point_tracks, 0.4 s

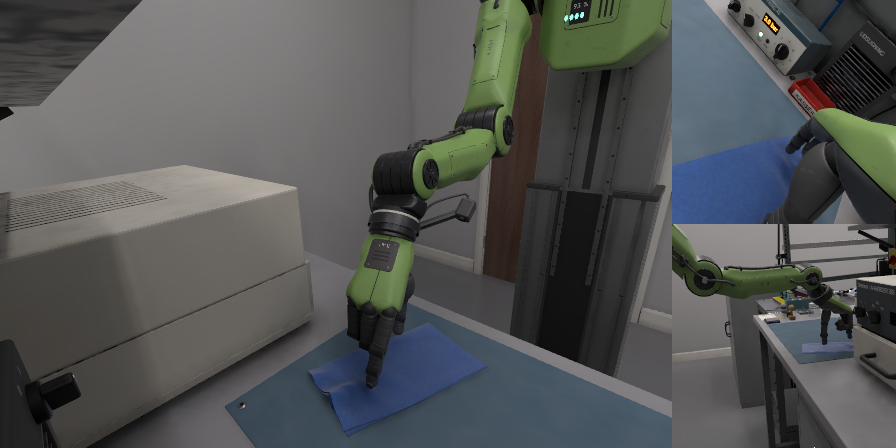R 63 155 420, 3 94 35, -45 32 -83, 57, tips 15 -2 124, 15 96 126, 7 43 74, -10 41 66. Camera 1182, -7 -94 -32
0: (388.0, 261.0, 0.378)
1: (394.7, 329.5, 0.452)
2: (374.5, 368.7, 0.388)
3: (0.015, -0.002, 0.124)
4: (0.015, 0.096, 0.126)
5: (0.007, 0.043, 0.074)
6: (-0.010, 0.041, 0.066)

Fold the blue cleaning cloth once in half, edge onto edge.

0: (405.1, 267.6, 0.373)
1: (388.1, 332.2, 0.453)
2: (381.4, 375.0, 0.383)
3: (0.014, -0.003, 0.124)
